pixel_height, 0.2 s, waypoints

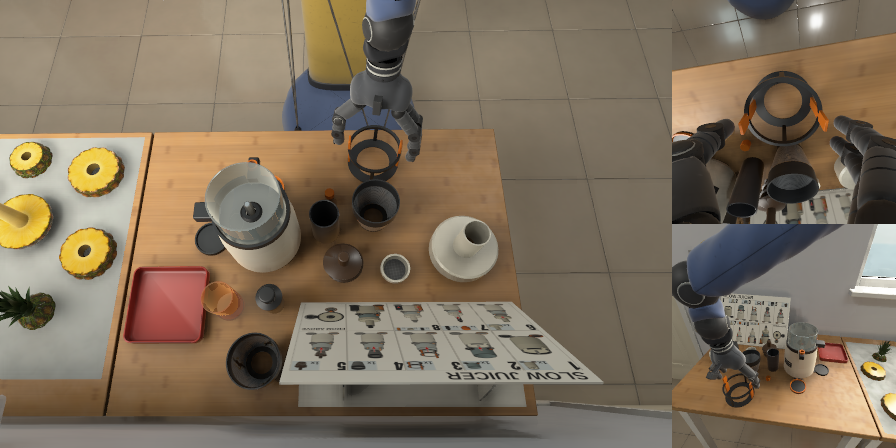R 70 763 466, -1 98 -20, 98 -3 -21, 130, tips 0 -77 176, 15 75 178, -15 76 178. Base. Camera 855, -1 94 35, 100 2 0

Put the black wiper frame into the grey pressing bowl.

R375141091500500500484t500510500i500490500m500489500 B500500500
